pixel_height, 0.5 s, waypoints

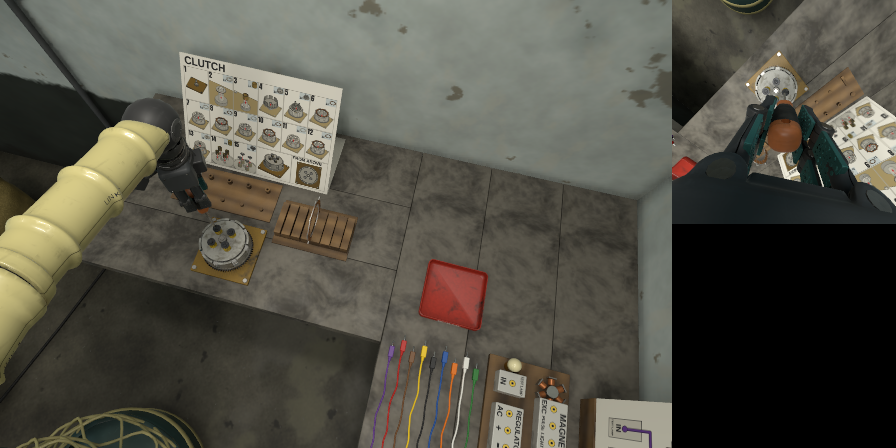R -293 791 416, -1 100 0, -30 0 95, 31. Base. Camera 1071, 0 91 40, 100 0 0

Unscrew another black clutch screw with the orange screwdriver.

R194195271500598499470 B500500500
